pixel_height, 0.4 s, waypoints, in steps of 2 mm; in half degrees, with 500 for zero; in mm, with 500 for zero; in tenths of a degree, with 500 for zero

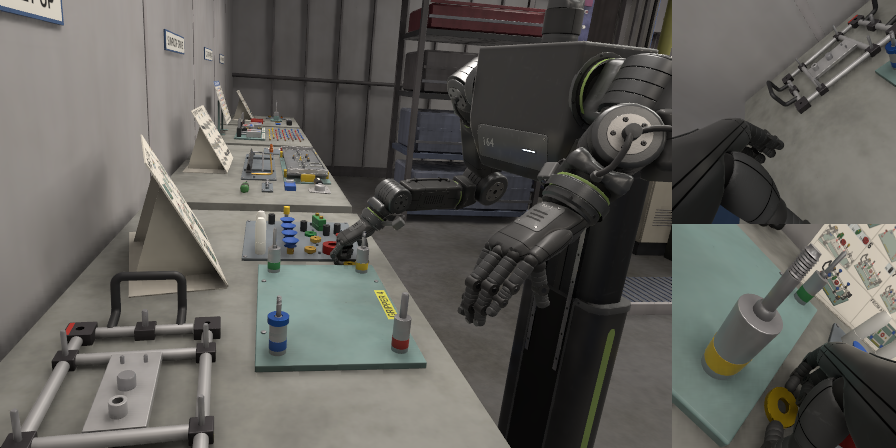R 58 436 1122, -2 100 -1, -97 -2 -22, 19, tips 14 16 91, 14 59 92, 5 37 60, -8 34 54, -18 33 48. L 199 223 491, 0 100 0, 94 0 34, 81, tips 13 10 103, 18 -89 104, 3 -90 105, -11 -90 102, -24 -88 86. Base. Camera 1283, 2 28 96, 100 -6 0

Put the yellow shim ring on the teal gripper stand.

R348262429499497500499t500500500i500498500m500500500r500500500l501500499 L505303530 B500500500
